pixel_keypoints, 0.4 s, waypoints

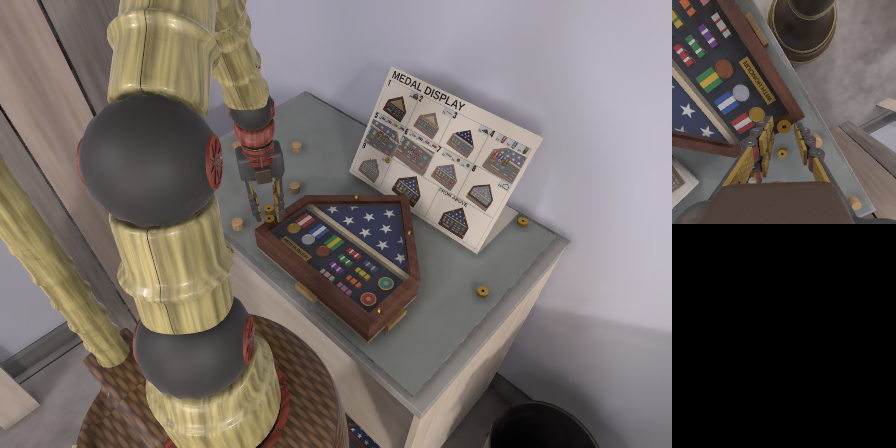R -155 -30 1092, 0 67 75, -96 20 -17, 33. Base. Camera 909, 0 -67 -74

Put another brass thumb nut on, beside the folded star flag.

R422398503438450510420468496
